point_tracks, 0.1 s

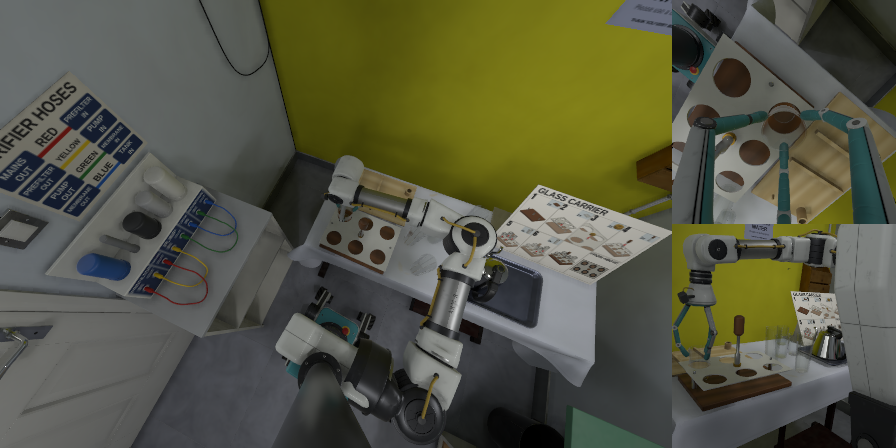R 39 -51 981, 1 36 93, 27 -90 35, 57, tips 0 -35 199, 31 17 199, -30 17 199. Base. Camera 993, 0 -36 -93
0: (345.5, 197.3, 0.869)
1: (342.1, 219.1, 0.968)
2: (346.8, 202.7, 0.994)
3: (0.000, -0.035, 0.199)
4: (0.031, 0.017, 0.199)
5: (-0.030, 0.017, 0.199)
base: (0.000, 0.000, 0.000)

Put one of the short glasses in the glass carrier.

0: (345.6, 197.1, 0.866)
1: (342.1, 219.1, 0.964)
2: (347.0, 202.3, 0.992)
4: (0.031, 0.018, 0.199)
5: (-0.030, 0.018, 0.199)
